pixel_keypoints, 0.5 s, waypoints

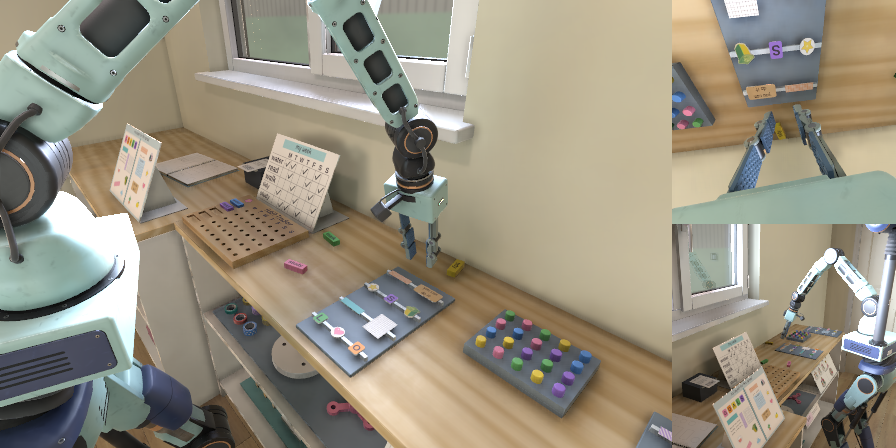R 172 58 781, 20 72 66, -76 -30 57, 35. Base. Camera 1281, -2 -88 -48

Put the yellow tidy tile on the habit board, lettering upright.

R621472552634538553610525550 B500500500
